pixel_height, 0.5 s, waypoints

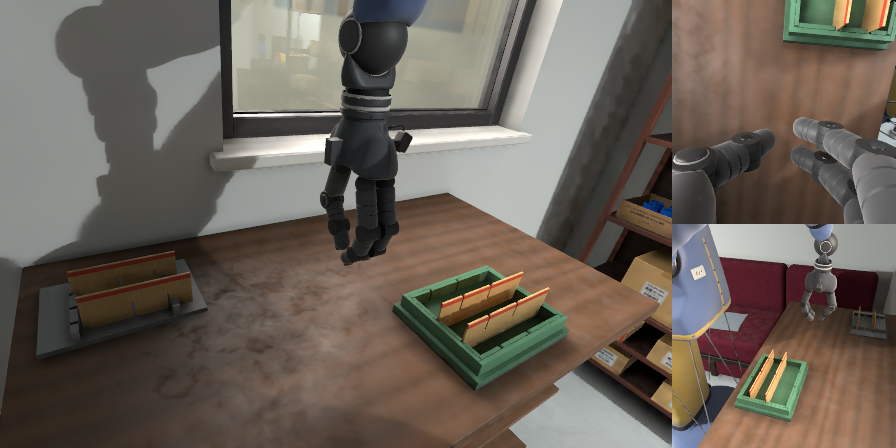R 50 271 461, 3 100 -3, 54 -4 -84, 15, tips 0 -20 177, 15 18 178, -15 18 178. Camera 447, 5 46 88, 99 -11 0

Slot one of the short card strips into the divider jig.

R208240165502500502500t500500500i500500500m500500500
